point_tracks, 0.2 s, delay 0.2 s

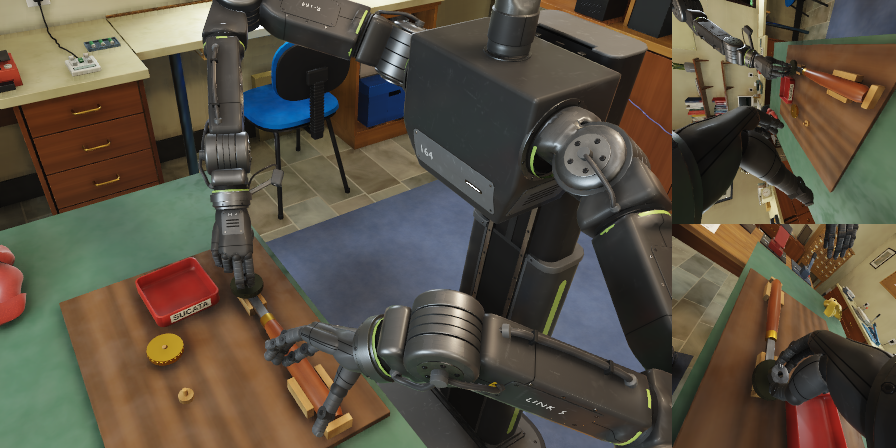R -151 84 950, -2 78 63, 13 63 -77, 20, tips 13 24 104, 20 57 105, 5 56 105, -8 35 48, -18 35 43. L -38 187 640, -59 76 25, 43 57 -70, 81, tips 13 10 103, 18 -89 104, 3 -90 105, -11 -90 102, -24 -88 86. Base. Camera 723, 1 -78 -62
0: (238.0, 216.9, 0.874)
1: (244.1, 265.2, 0.965)
2: (244.2, 281.8, 0.935)
3: (0.013, 0.024, 0.104)
4: (0.020, 0.057, 0.105)
5: (0.005, 0.056, 0.105)
6: (-0.008, 0.035, 0.048)
7: (-0.018, 0.035, 0.043)
10: (365.6, 312.2, 0.609)
11: (319.1, 426.4, 0.604)
12: (284.3, 356.9, 0.675)
13: (0.013, 0.010, 0.103)
14: (0.018, -0.089, 0.104)
15: (0.003, -0.090, 0.105)
16: (-0.011, -0.090, 0.102)
17: (-0.024, -0.088, 0.086)
base: (0.000, 0.000, 0.000)

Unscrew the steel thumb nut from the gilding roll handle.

0: (236.7, 216.7, 0.874)
1: (237.9, 270.3, 0.955)
2: (249.1, 276.6, 0.944)
3: (0.013, 0.036, 0.100)
4: (0.019, 0.049, 0.103)
5: (0.005, 0.050, 0.103)
6: (-0.008, 0.035, 0.047)
7: (-0.018, 0.034, 0.044)
10: (364.7, 310.6, 0.610)
11: (318.4, 424.7, 0.605)
12: (283.7, 355.6, 0.676)
